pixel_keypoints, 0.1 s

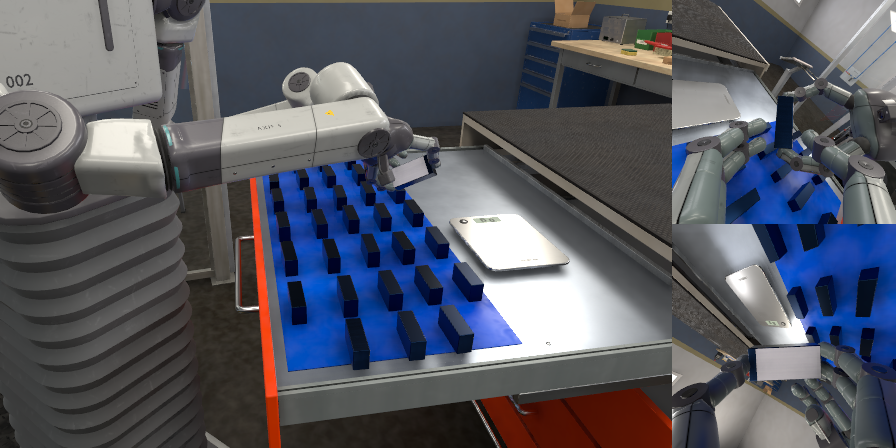R 130 -92 887, 51 34 79, -85 33 41, 69, tips 0 -42 145, 12 43 147, -12 43 147. L 98 -127 921, 68 58 -44, -47 -12 -88, 38, tips 0 28 145, 12 -27 147, -12 -27 147. Camera 514, 1 -89 -45

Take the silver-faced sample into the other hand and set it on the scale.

R543371499594408502555431496t500532493i500474496m500474496 L516355490557398485569410491t500500500i500500500m500500500
